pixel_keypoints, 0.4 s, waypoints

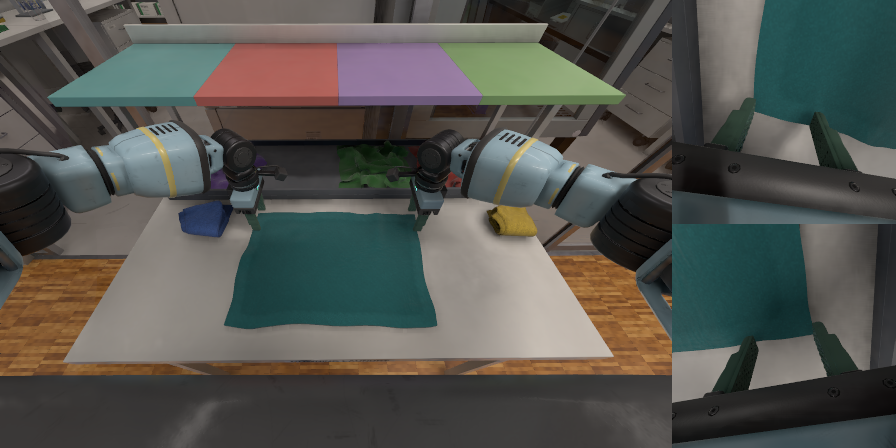R 215 -19 654, 0 62 78, 0 -78 62, 60. L -211 -21 655, 0 62 78, 0 78 -62, 60. Base. Head 0 52. Camera 1332, 0 -62 -78

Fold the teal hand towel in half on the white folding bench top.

R588446521579511519573477518 L410445522 B500500500 E500500
